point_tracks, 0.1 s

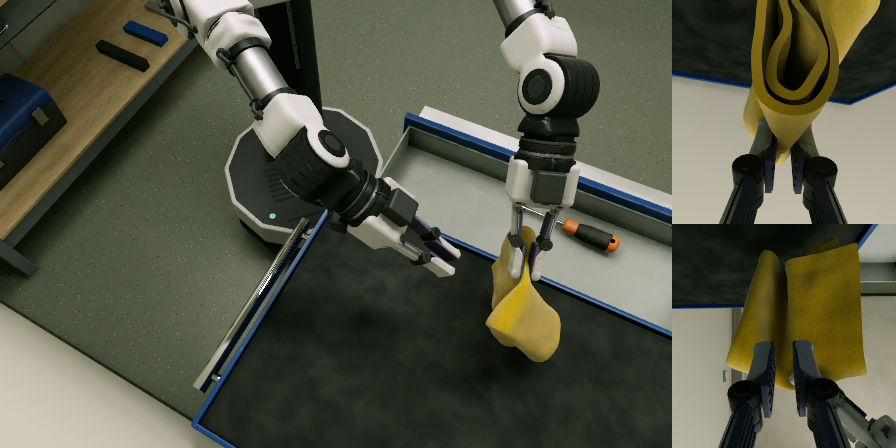R 141 47 683, 77 54 33, 39 -82 42, 12. L 239 53 659, -7 96 27, 99 11 -12, 9. Camera 1766, -5 -48 -88
0: (374.0, 208.1, 0.643)
1: (438.5, 269.1, 0.676)
2: (446.0, 248.3, 0.690)
10: (541.2, 171.1, 0.626)
11: (535.9, 266.0, 0.657)
12: (512.2, 263.3, 0.660)

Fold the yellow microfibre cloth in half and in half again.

10: (541.2, 170.9, 0.626)
11: (534.6, 265.7, 0.657)
12: (513.5, 263.3, 0.660)
